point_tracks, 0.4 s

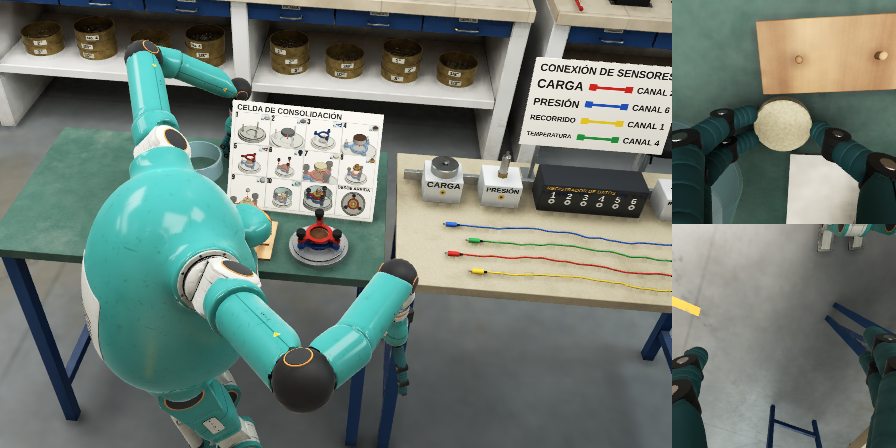R 99 272 1359, -5 75 66, -42 -62 67, 126, tips 0 -75 146, 12 74 147, -12 74 147. L -294 -210 2097, -6 74 66, 99 14 -6, 42, tips 0 30 146, 12 -29 147, -12 -29 147. Base. Camera 1260, 4 -75 -66
0: (390.0, 319.3, 1.280)
1: (401.7, 386.6, 1.310)
2: (367.6, 332.1, 1.408)
3: (0.000, -0.075, 0.146)
4: (0.012, 0.074, 0.147)
5: (-0.012, 0.074, 0.147)
10: (239.3, 122.8, 2.017)
11: (250.2, 156.7, 2.095)
12: (230.6, 154.1, 2.099)
13: (0.000, 0.030, 0.146)
14: (0.012, -0.029, 0.147)
15: (-0.012, -0.029, 0.147)
base: (0.000, 0.000, 0.000)

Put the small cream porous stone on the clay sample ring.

0: (390.0, 319.3, 1.279)
1: (401.7, 386.6, 1.310)
2: (367.6, 332.1, 1.407)
10: (239.7, 120.4, 2.011)
11: (248.4, 154.1, 2.089)
12: (233.3, 152.1, 2.092)
13: (0.000, 0.024, 0.144)
14: (0.012, -0.024, 0.146)
15: (-0.012, -0.025, 0.146)
